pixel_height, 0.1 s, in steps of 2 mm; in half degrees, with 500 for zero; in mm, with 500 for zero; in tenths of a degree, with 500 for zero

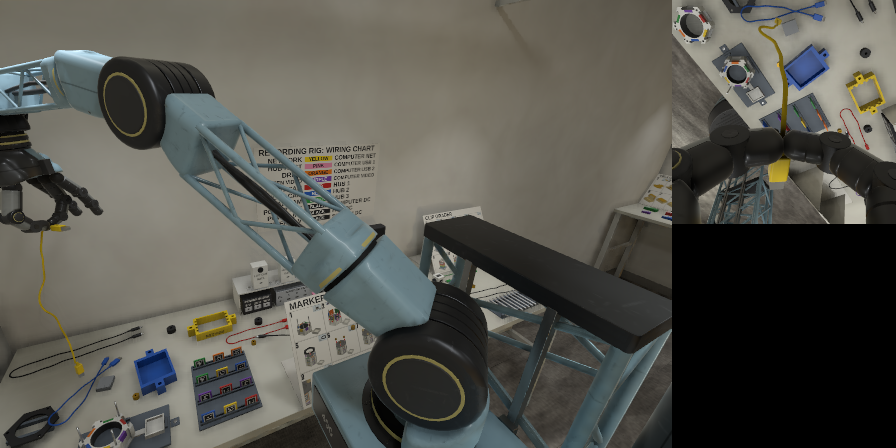R -638 322 674, 12 99 -1, 10 0 100, 0, tips 0 -12 158, 30 107 170, 0 8 161, -30 106 170. Base. Camera 1636, 2 39 92, 100 -5 0

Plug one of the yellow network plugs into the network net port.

R048226657t500503499i500500500m500494497r500500500 B500500500
